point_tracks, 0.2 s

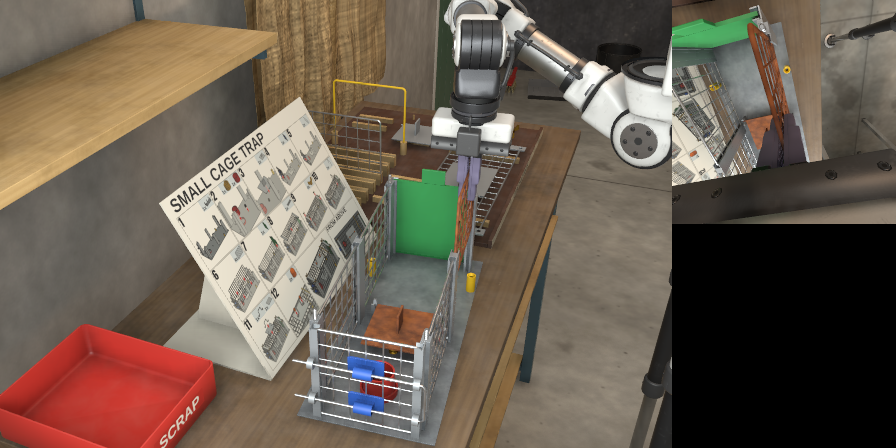R 198 -51 1100, 2 86 51, 95 14 -27, 3. Base. Camera 732, -2 -86 -51
0: (472.7, 115.2, 1.039)
1: (458.9, 188.5, 1.103)
2: (474.0, 190.5, 1.097)
base: (0.000, 0.000, 0.000)

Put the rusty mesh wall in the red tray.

0: (472.9, 111.3, 1.036)
1: (459.9, 185.1, 1.100)
2: (473.5, 186.8, 1.095)
